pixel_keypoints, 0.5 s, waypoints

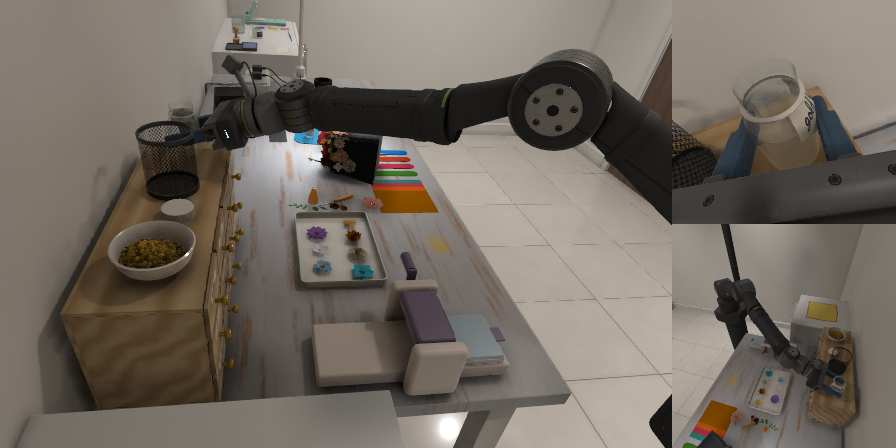R -280 -162 779, -97 17 17, 5 -57 82, 53. Camera 579, 8 -82 -57

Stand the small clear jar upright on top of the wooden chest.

R406350506336387496352357515
